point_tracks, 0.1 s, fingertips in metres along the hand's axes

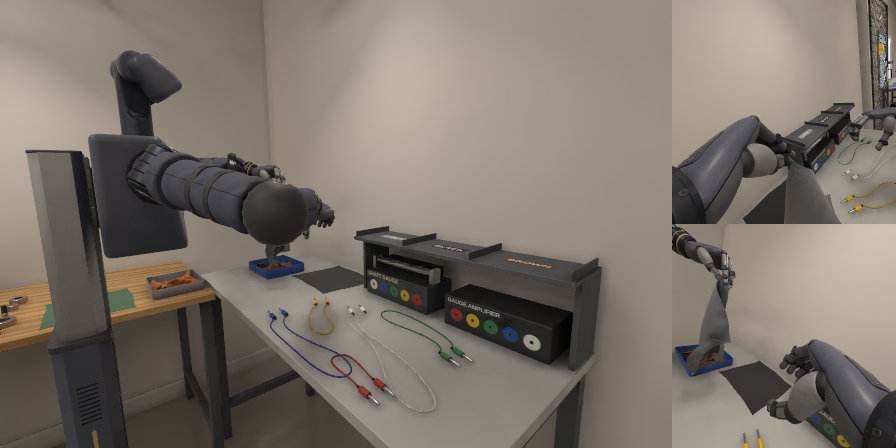R -74 14 977, -14 69 71, 40 -61 68, 50, tips 15 14 125, 21 79 126, 4 79 125, -13 80 122, -28 81 109. L -221 -141 1212, 51 80 -33, -85 53 -2, 0, tips 14 -47 124, 24 -50 126, 4 -49 126, -12 -47 122, -28 -49 109. Base. Camera 432, -2 -99 -15
0: (314.9, 198.5, 0.892)
1: (305.8, 234.6, 0.953)
2: (316.0, 220.6, 1.001)
3 thumb: (0.015, 0.014, 0.125)
4 index: (0.021, 0.079, 0.126)
5 middle: (0.004, 0.079, 0.125)
6 ring: (-0.013, 0.080, 0.122)
7 little: (-0.028, 0.081, 0.109)
10: (264.1, 163.5, 1.252)
11: (275.5, 187.8, 1.212)
12: (279.9, 185.0, 1.213)
13 thumb: (0.014, -0.047, 0.124)
14 index: (0.024, -0.050, 0.126)
15 middle: (0.004, -0.049, 0.126)
16 ring: (-0.012, -0.047, 0.122)
17 little: (-0.028, -0.049, 0.109)
base: (0.000, 0.000, 0.000)

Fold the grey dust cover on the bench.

0: (314.8, 198.4, 0.892)
1: (305.8, 234.5, 0.953)
2: (315.9, 220.5, 1.001)
5 middle: (0.004, 0.079, 0.126)
7 little: (-0.028, 0.082, 0.109)
13 thumb: (0.017, -0.065, 0.117)
14 index: (0.020, -0.038, 0.121)
15 middle: (0.005, -0.044, 0.123)
17 little: (-0.028, -0.048, 0.109)
